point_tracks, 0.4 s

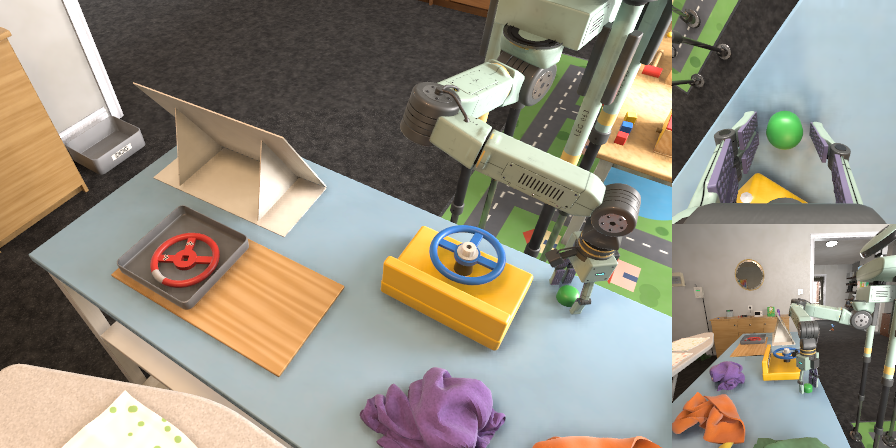R 480 141 1032, 2 67 74, 10 74 -67, 63. Base. Camera 890, -2 -67 -74
0: (588.9, 255.1, 0.943)
1: (560.4, 275.3, 1.060)
2: (576.9, 308.6, 1.005)
base: (0.000, 0.000, 0.000)

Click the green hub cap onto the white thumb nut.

0: (588.9, 255.1, 0.943)
1: (563.3, 281.0, 1.050)
2: (573.8, 302.2, 1.015)
